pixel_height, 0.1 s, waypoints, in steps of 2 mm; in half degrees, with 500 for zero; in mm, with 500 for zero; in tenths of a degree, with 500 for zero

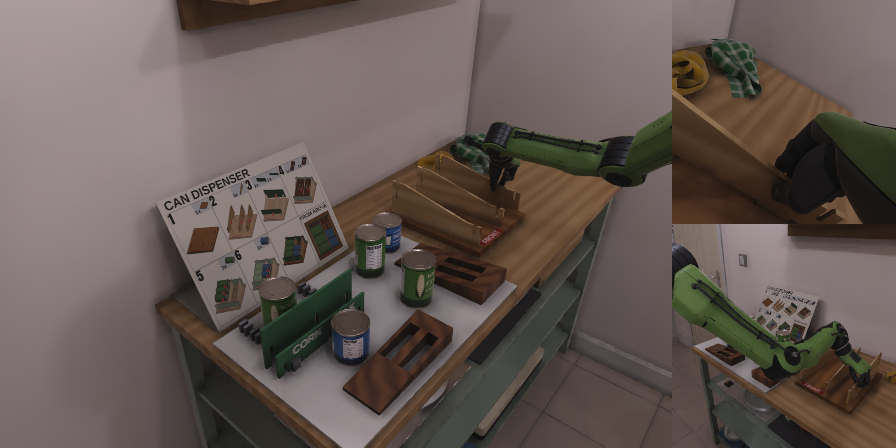R 441 655 1276, -6 99 12, 67 -5 74, 0, tips 15 38 124, 24 54 126, 6 54 125, -10 36 60. Base. Camera 1541, -1 52 86, 100 2 0

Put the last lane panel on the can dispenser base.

R494187439500500500499t503522491i498489496m500491496r500500500 B500500500
